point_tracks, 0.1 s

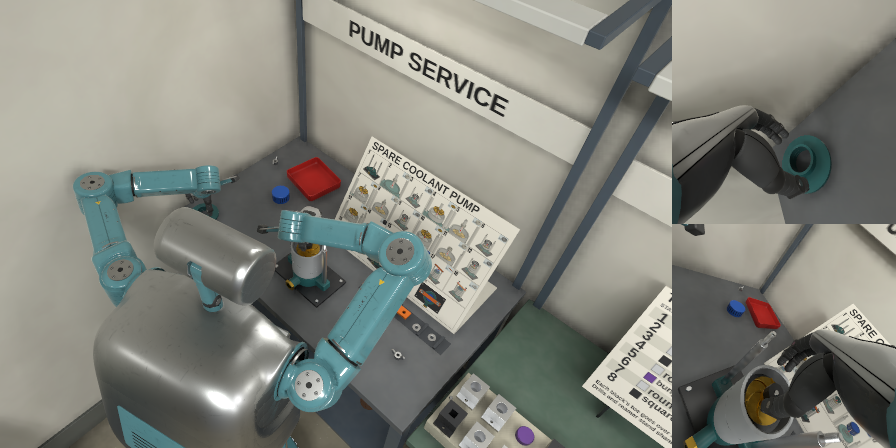R -74 33 1391, 1 58 82, 33 -77 54, 54, tips 15 10 124, 24 79 126, 6 79 125. L -418 -58 1602, -2 65 76, 71 54 -44, 66, tips 15 -6 124, 23 -87 125, 6 -87 125. Base. Camera 1240, 3 -65 -76
0: (305.2, 208.5, 1.293)
1: (302.6, 246.0, 1.371)
2: (312.6, 224.6, 1.411)
3: (0.015, 0.010, 0.124)
4: (0.024, 0.079, 0.126)
5: (0.006, 0.079, 0.125)
10: (193.4, 176.7, 1.511)
11: (208.9, 211.7, 1.583)
12: (192.3, 197.1, 1.621)
13: (0.015, -0.006, 0.124)
14: (0.023, -0.087, 0.125)
15: (0.006, -0.087, 0.125)
base: (0.000, 0.000, 0.000)

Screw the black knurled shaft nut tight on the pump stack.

0: (305.4, 208.3, 1.293)
1: (303.1, 245.2, 1.373)
2: (312.5, 225.1, 1.410)
3: (0.017, 0.015, 0.124)
10: (193.4, 176.7, 1.511)
11: (208.9, 211.7, 1.583)
12: (192.4, 197.1, 1.621)
